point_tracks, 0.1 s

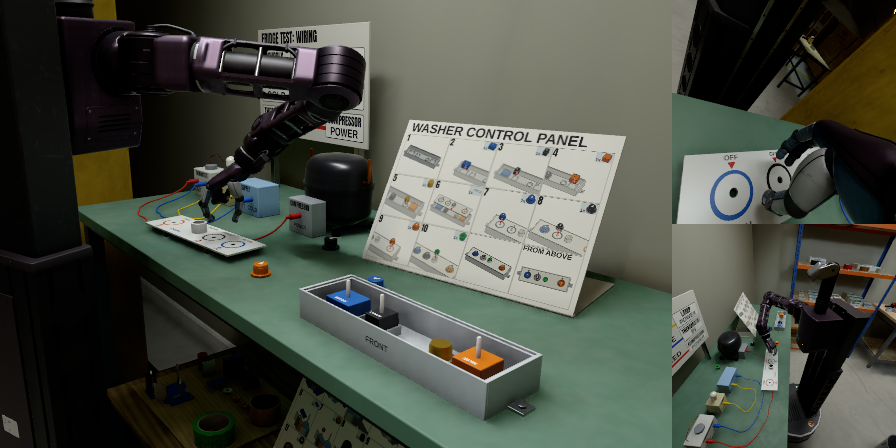R -233 -14 1232, -3 96 27, -100 -3 1, 36, tips 13 15 104, 20 63 105, 5 64 105, -9 34 56, -18 33 50. Base. Camera 380, 0 -96 -26
0: (220.6, 158.4, 1.200)
1: (235.5, 216.5, 1.231)
2: (208.5, 215.7, 1.232)
3: (0.013, 0.015, 0.104)
4: (0.020, 0.063, 0.105)
5: (0.005, 0.064, 0.105)
6: (-0.009, 0.034, 0.056)
7: (-0.018, 0.033, 0.050)
base: (0.000, 0.000, 0.000)

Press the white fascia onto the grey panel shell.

0: (206.2, 153.5, 1.236)
1: (221.7, 209.2, 1.275)
2: (194.8, 210.4, 1.260)
6: (-0.009, 0.034, 0.055)
